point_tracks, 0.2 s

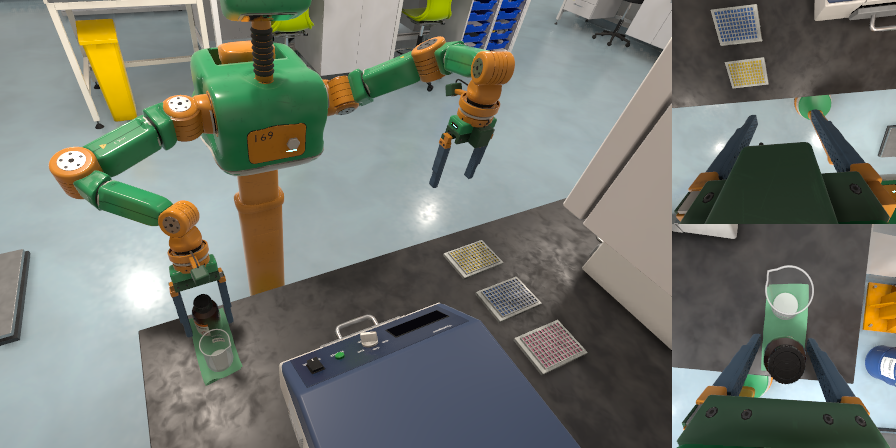R -252 197 766, 9 90 42, -90 25 -36, 68. L 242 -99 801, -8 70 71, -91 25 -34, 80. Camera 735, 7 -71 -70
0: (193.6, 270.6, 0.716)
1: (230.3, 314.5, 0.782)
2: (185.3, 329.8, 0.751)
10: (470.2, 124.6, 0.716)
11: (431.7, 180.5, 0.784)
12: (470.5, 170.7, 0.818)

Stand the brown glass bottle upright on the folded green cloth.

0: (193.5, 270.5, 0.716)
1: (230.2, 314.5, 0.782)
2: (185.2, 329.8, 0.751)
10: (470.2, 124.5, 0.716)
11: (431.7, 180.4, 0.784)
12: (470.4, 170.7, 0.818)
